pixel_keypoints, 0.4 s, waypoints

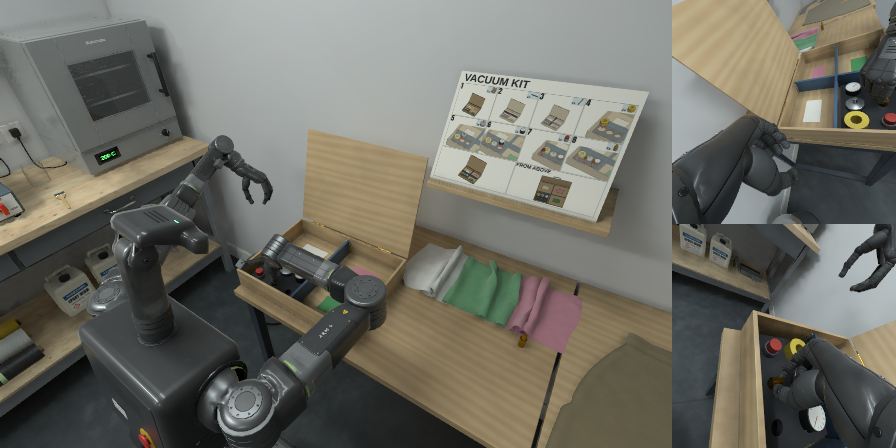R -201 175 1198, 6 80 60, -37 -54 75, 0, tips 16 37 124, 16 59 125, 7 44 68, -10 41 60, -21 41 54. L -283 -85 1342, 5 89 45, -100 3 4, 31, tips 15 -23 124, 21 -70 125, 4 -70 125, -12 -70 121, -27 -72 109. Base. Camera 903, -6 -80 -60

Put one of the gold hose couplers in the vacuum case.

R431538501t499503499i500496499m500500499r500500500l500499500 L417416500414464500430463500t500501500i500500500r500500500l500500500
